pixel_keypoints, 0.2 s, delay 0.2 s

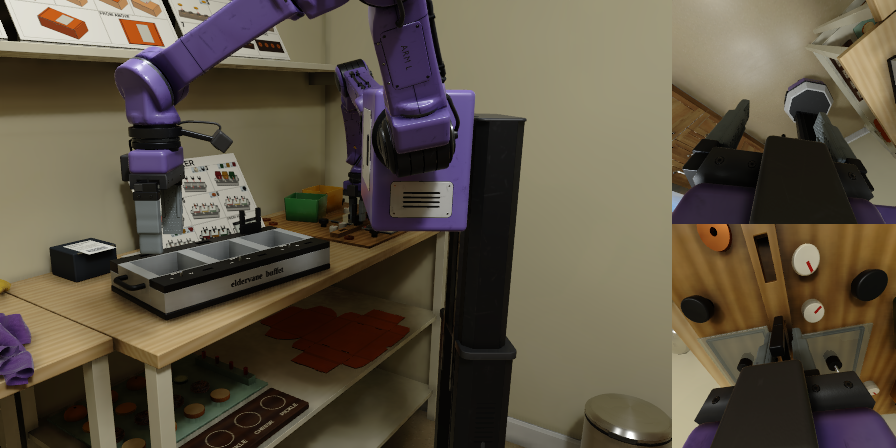R 75 -25 1884, -1 97 24, -82 -14 55, 25. L -246 15 782, -1 97 24, -2 -24 97, 94. Base. Camera 472, 1 -97 -24

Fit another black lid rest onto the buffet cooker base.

R521434499523486503518485496
